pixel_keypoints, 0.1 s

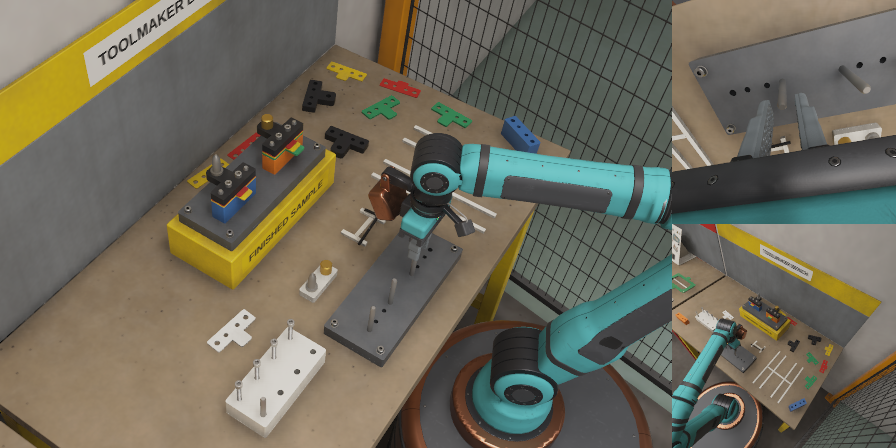R 155 46 1537, -7 65 76, -54 61 -58, 24. Camera 1292, 7 -65 -76

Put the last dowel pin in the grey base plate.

R582469476579523478567546477
